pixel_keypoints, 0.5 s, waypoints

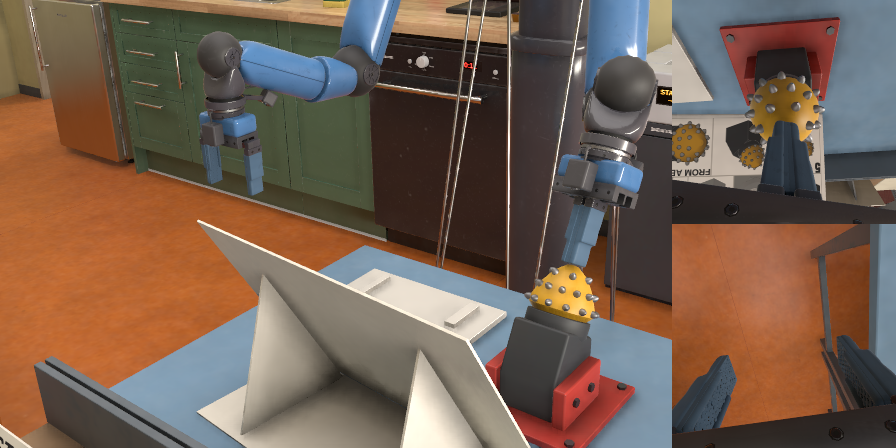R -179 -76 1496, 6 91 40, 75 22 -62, 94. L 303 40 1076, -28 96 1, 58 17 -80, 0. Camera 1449, -6 -91 -40

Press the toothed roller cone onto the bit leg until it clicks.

R391336500 L762422501
